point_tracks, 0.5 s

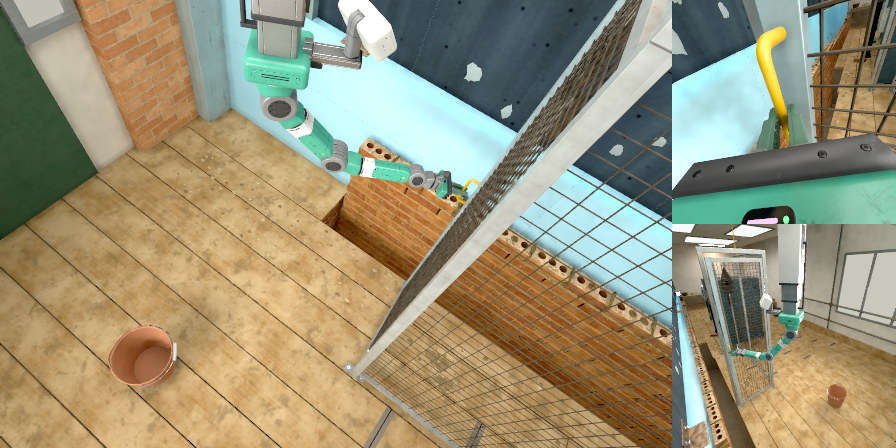R 534 -137 1682, 94 26 23, -11 85 -52, 12. Base. Camera 2349, 14 -50 -85
0: (437.7, 182.1, 1.654)
1: (462.8, 187.2, 1.690)
2: (463.2, 193.3, 1.673)
base: (0.000, 0.000, 0.000)

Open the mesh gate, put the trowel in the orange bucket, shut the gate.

0: (437.8, 181.8, 1.655)
1: (463.0, 188.1, 1.687)
2: (463.3, 191.9, 1.677)
base: (-0.003, -0.005, 0.008)
